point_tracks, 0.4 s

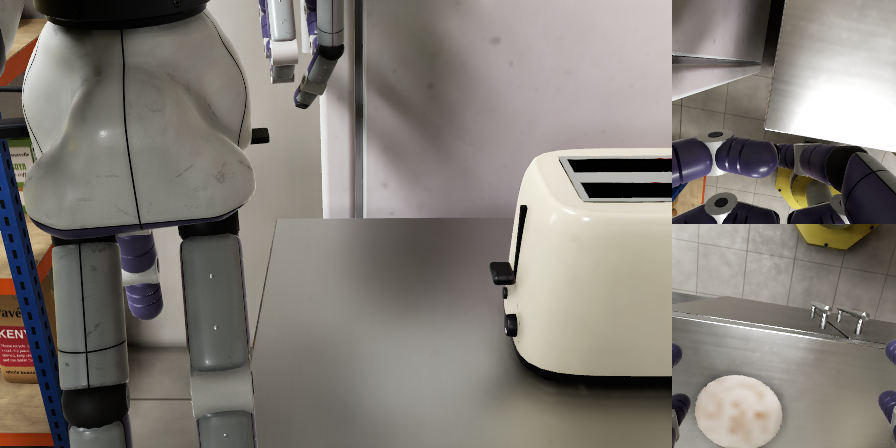R -96 104 496, 2 88 48, -15 -47 87, 202, tips 29 -117 235, 29 116 235, -29 116 235, -29 -116 235. L -40 -167 988, 2 88 48, 15 47 -87, 0, tips 0 -1 235, 29 -17 174, -29 -17 174, -29 18 174. Camera 522, -2 -88 -48
0: (156.7, 220.0, 0.439)
1: (176.5, 533.5, 0.399)
2: (183.6, 292.7, 0.592)
3: (0.029, -0.117, 0.235)
4: (0.029, 0.116, 0.235)
5: (-0.029, 0.116, 0.235)
6: (-0.029, -0.116, 0.235)
10: (298.9, -9.7, 0.931)
11: (303.7, 91.3, 0.979)
12: (301.9, 86.2, 0.997)
13: (0.000, -0.001, 0.235)
14: (0.029, -0.017, 0.174)
15: (-0.029, -0.017, 0.174)
16: (-0.029, 0.018, 0.174)

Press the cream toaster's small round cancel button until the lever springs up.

0: (156.6, 219.9, 0.438)
1: (176.4, 533.4, 0.399)
2: (183.6, 292.6, 0.592)
10: (291.0, 6.7, 0.906)
11: (307.8, 108.9, 0.952)
12: (307.1, 103.5, 0.970)
13: (0.000, 0.000, 0.235)
14: (0.029, -0.017, 0.173)
15: (-0.029, -0.018, 0.173)
16: (-0.029, 0.018, 0.173)
